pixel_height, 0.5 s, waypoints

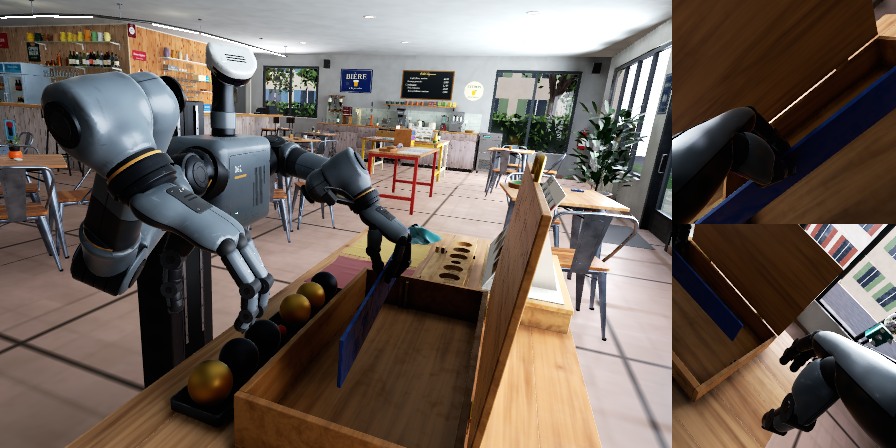R -122 211 425, 1 100 0, 99 -1 -11, 69, tips 16 4 124, 27 89 125, 6 90 124, -16 90 121. L 116 308 790, 0 100 0, -92 -1 39, 0, tips 17 -38 124, 24 -54 126, 6 -54 124, -13 -52 121. Base. Camera 495, 1 26 97, 100 -6 0

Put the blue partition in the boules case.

R212302285500501500499t500500500i500500500m500500500r500500500 L375283183500500499500t507462480i498524488m500507497r501507497
